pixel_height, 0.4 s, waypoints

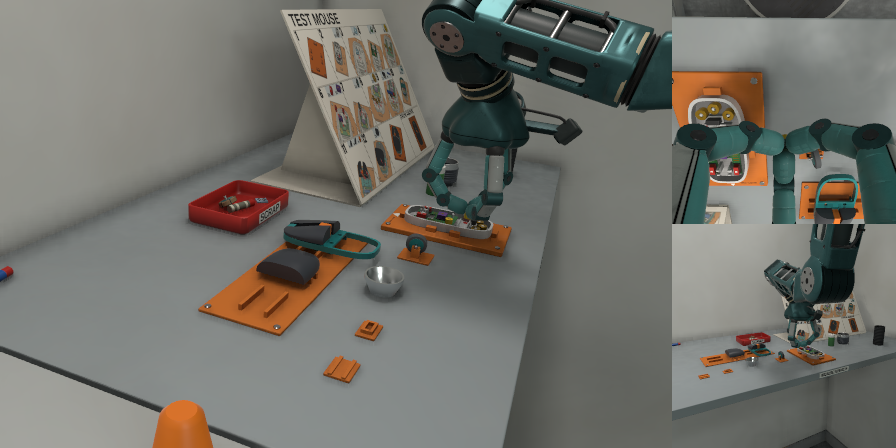R 185 251 681, 0 100 0, -79 0 -62, 4, tips 0 -9 136, 10 6 137, -9 5 137. Base. Camera 307, 3 38 93, 100 -8 0

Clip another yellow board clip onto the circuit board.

R461200056500507500496t500503498i495497496m505497496
